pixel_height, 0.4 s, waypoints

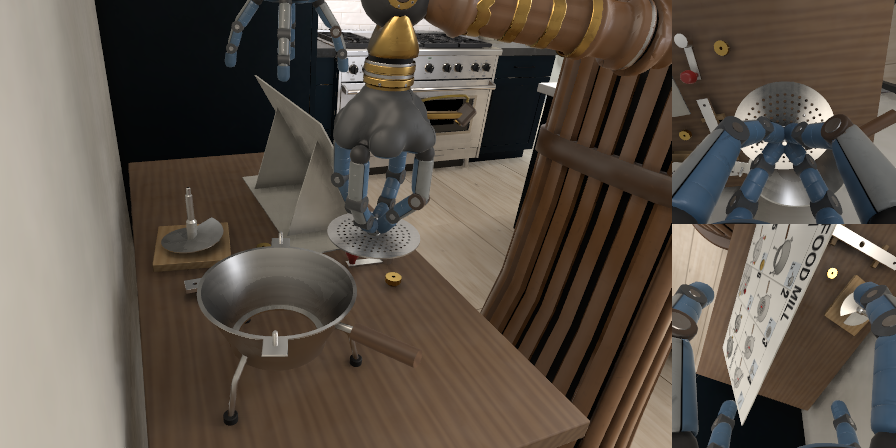R -87 168 993, 0 100 0, -100 0 -3, 195, tips 0 -110 179, 109 0 179, 0 109 179, -109 0 179. L 69 300 586, 0 100 0, 86 0 -52, 3, tips 0 13 175, 11 0 174, 0 -10 174, -11 0 174. Camera 508, 3 47 88, 100 -6 0

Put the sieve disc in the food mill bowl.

R286060340 L280235211500518500497t501494497i489500493m500508495r512499492
